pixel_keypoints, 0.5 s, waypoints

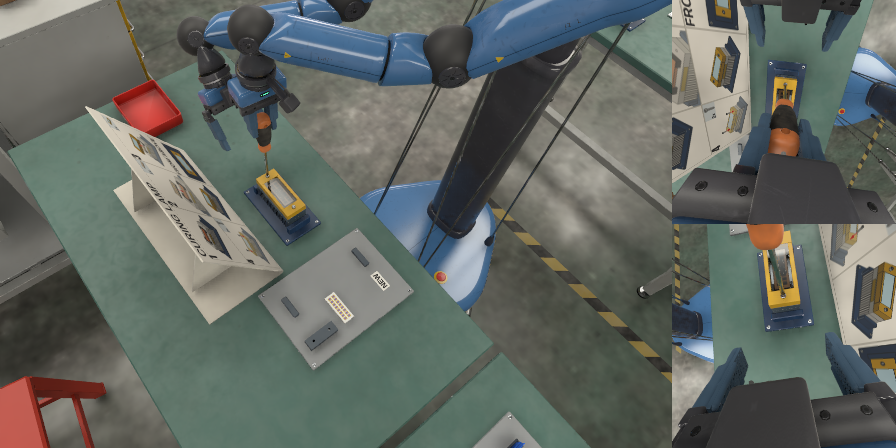R -208 -204 1094, 33 78 53, -76 55 -34, 92. L -146 -195 953, -6 49 87, 83 -46 32, 31. Base. Camera 1824, 5 -48 -88

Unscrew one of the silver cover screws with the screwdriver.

R384290500 L421287505430351500421357510 B500500500
